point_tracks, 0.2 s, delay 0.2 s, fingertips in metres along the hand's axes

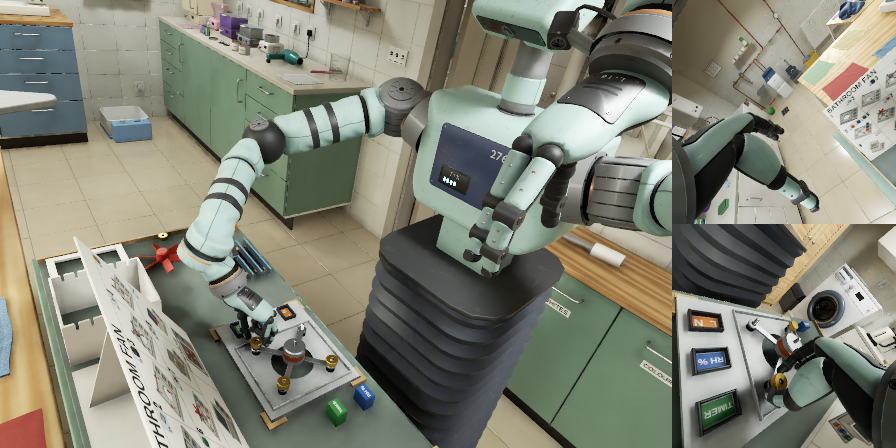R -146 210 806, -14 86 50, 93 28 -23, 14, tips 14 21 104, 15 58 106, 5 38 53. L 130 6 309, -14 85 50, 75 -24 62, 81, tips 13 10 103, 18 -89 104, 3 -90 105. Base. Camera 1512, 14 -85 -51
0: (258.8, 286.5, 0.746)
1: (247.5, 334.5, 0.810)
2: (263.8, 340.8, 0.802)
3 thumb: (0.014, 0.021, 0.104)
4 index: (0.015, 0.058, 0.106)
5 middle: (0.005, 0.038, 0.053)
10: (593.0, 52.7, 0.249)
11: (550.8, 214.8, 0.340)
12: (480.2, 251.4, 0.278)
13 thumb: (0.013, 0.010, 0.103)
14 index: (0.018, -0.089, 0.104)
15 middle: (0.003, -0.090, 0.105)
base: (0.000, 0.000, 0.000)

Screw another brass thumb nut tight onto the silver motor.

0: (259.4, 287.6, 0.744)
1: (246.4, 340.1, 0.798)
2: (265.1, 336.8, 0.811)
3 thumb: (0.013, 0.020, 0.104)
4 index: (0.014, 0.058, 0.105)
5 middle: (0.005, 0.036, 0.060)
10: (595.0, 54.0, 0.248)
11: (552.2, 216.1, 0.340)
12: (481.6, 253.1, 0.278)
